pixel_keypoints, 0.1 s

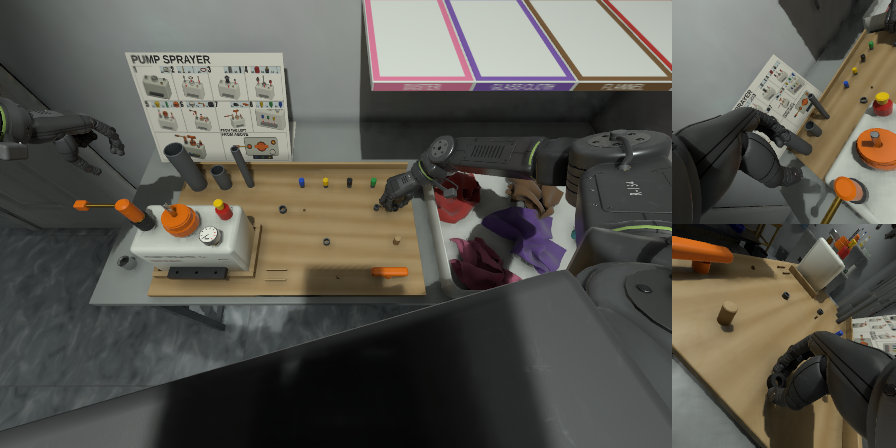R 164 -50 763, 0 47 88, -98 15 -9, 20, tips 12 19 104, 20 50 105, 5 54 105, -8 34 56, -18 33 50. L -410 -115 484, 0 48 88, -35 82 -45, 36, tips 12 -15 105, 20 -64 105, 5 -64 105, -8 -34 55, -17 -33 50. Base. Head -15 61. Camera 681, 0 -48 -88

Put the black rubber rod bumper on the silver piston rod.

R566431493562469493553472495t501506499i500499499m500499499r500500499l500500499 L207313500257421497283384502t500500500i500499500m500500500r500500500l500500500 B500500500
